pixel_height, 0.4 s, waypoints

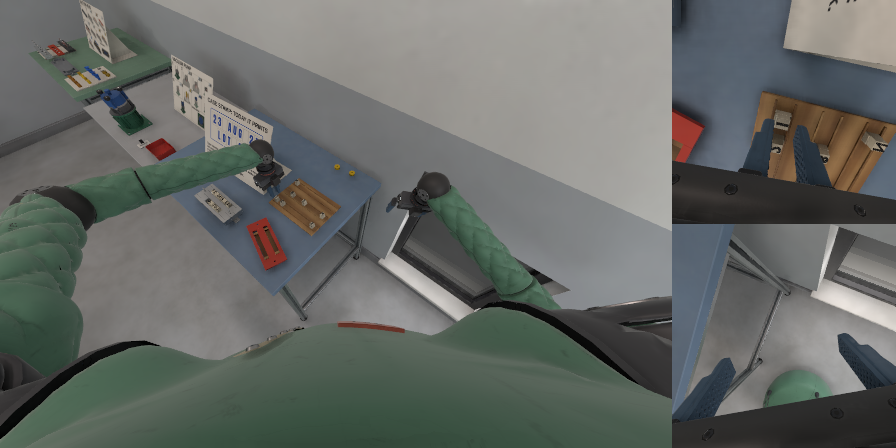R 256 691 481, -11 96 27, 99 13 -8, 110. L -258 736 611, 0 100 0, 62 0 78, 22. Base. Camera 798, 0 85 52, 100 0 0

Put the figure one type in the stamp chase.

R403210107 L274191061 B500500500
